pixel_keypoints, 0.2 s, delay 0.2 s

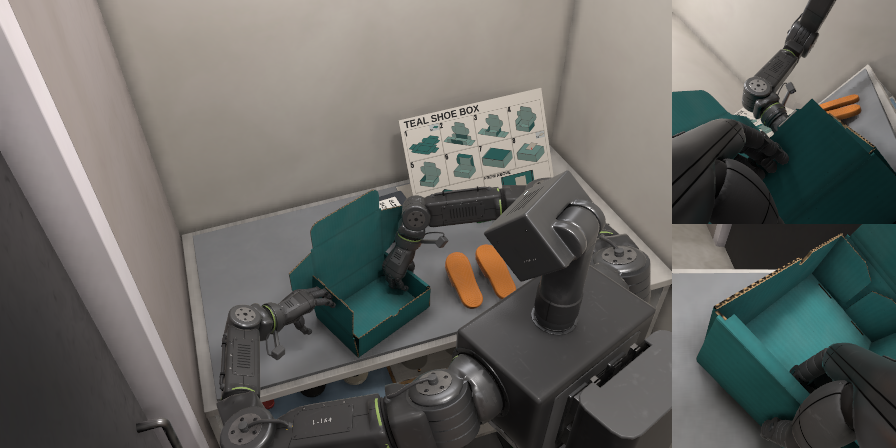R 175 148 1556, 26 59 77, -69 67 -28, 4, tips 14 31 104, 20 47 104, 3 47 102, -11 45 102, -23 47 91. L -37 207 1383, 47 39 79, -63 78 -1, 66, tips 13 0 105, 18 -78 106, 3 -79 105, -11 -79 102, -24 -80 90. Base. Camera 1203, -9 -74 -67

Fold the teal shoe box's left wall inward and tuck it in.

R560551505570586504566593506t503533481i496484493m500496499r501496499l500500500 L466605514482649514508602512t500500500i500499500m500501500r500500500l500500500 B500500500
